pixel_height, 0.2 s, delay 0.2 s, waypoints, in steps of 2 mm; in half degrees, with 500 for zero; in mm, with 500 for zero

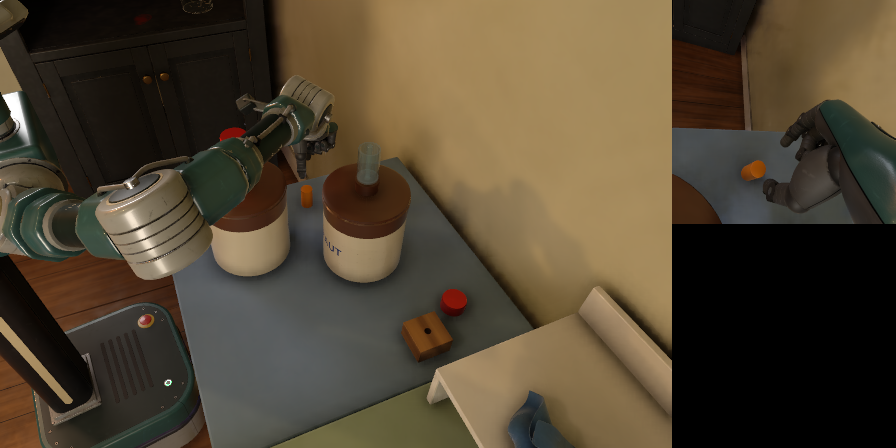R -52 615 757, -6 100 -2, 15 3 99, 26, tips 15 18 124, 15 75 125, 6 44 74, -10 41 66, -21 39 60. Camera 1491, 1 72 69, 100 -1 0

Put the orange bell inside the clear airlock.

R304163436500501500501t500500500i500500500m500500500r500500500l500500500
